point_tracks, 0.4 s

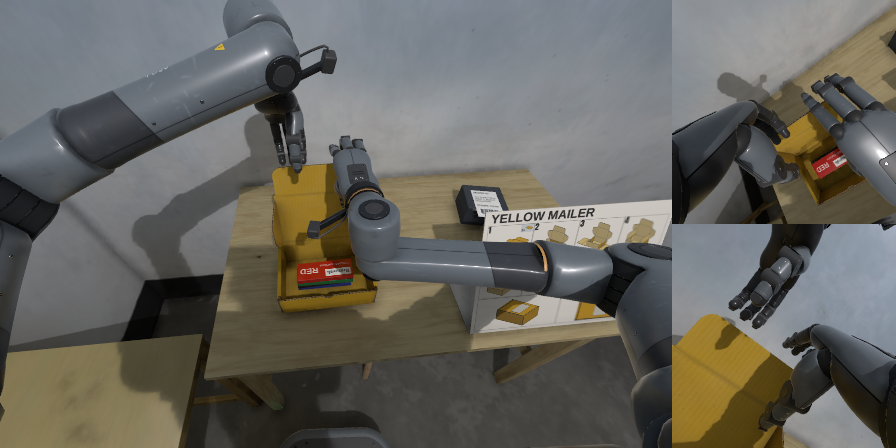R 11 -104 589, -9 -4 100, -10 -99 -5, 96, tips 17 -13 122, 29 106 123, 6 107 125, -18 107 121. L -74 -122 534, 10 89 45, 10 44 -89, 41, tips 17 -18 123, 26 -76 125, 6 -76 125, -15 -76 121. Base. Head -2 49. Camera 670, 0 -66 -75
0: (347.8, 164.6, 0.469)
1: (343.0, 201.4, 0.591)
2: (337.4, 146.7, 0.586)
3: (0.017, -0.013, 0.122)
4: (0.029, 0.106, 0.123)
5: (0.006, 0.107, 0.125)
6: (-0.018, 0.107, 0.121)
10: (285.0, 91.3, 0.480)
11: (296.1, 163.7, 0.507)
12: (296.9, 156.2, 0.561)
13: (0.017, -0.018, 0.123)
14: (0.026, -0.076, 0.125)
15: (0.006, -0.076, 0.125)
16: (-0.015, -0.076, 0.121)
base: (0.000, 0.000, 0.000)
head: (-0.028, 0.851)

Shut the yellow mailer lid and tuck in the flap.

0: (349.1, 173.3, 0.484)
1: (343.5, 202.6, 0.611)
2: (339.4, 148.8, 0.595)
4: (0.029, 0.107, 0.124)
10: (294.8, 94.6, 0.488)
11: (301.8, 166.1, 0.510)
12: (301.6, 159.3, 0.566)
16: (-0.016, -0.076, 0.121)
head: (-0.026, 0.851)
